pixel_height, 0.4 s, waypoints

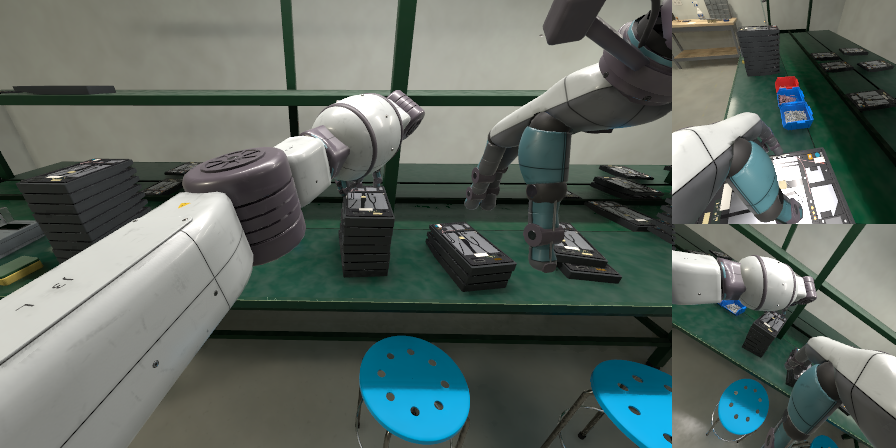R 205 151 294, 0 100 0, 2 0 100, 119, tips 21 -13 152, 30 130 154, 6 130 155. L 71 284 772, 19 87 46, 96 -25 8, 53, tips 21 -7 153, 21 -108 154, 9 -54 93. Camera 506, 0 47 88, 100 0 0

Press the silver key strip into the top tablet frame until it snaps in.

R504220355 L359187222500499500501t500500500i500500500m500500500
